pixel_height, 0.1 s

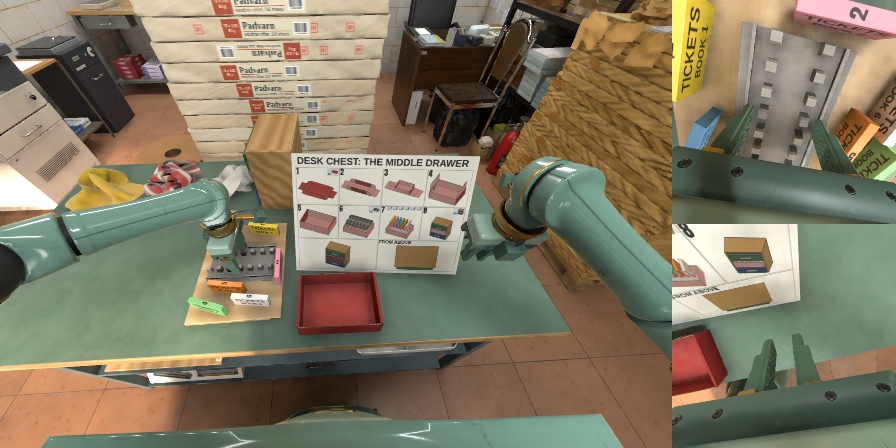R 279 423 273, -2 98 17, 100 1 1, 20. L -253 551 347, 1 100 -1, 6 -1 -100, 68. Base. Head -2 50. Camera 589, 0 77 64, 100 0 0

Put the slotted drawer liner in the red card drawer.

R473253165 L239258029500500500500 B500500500
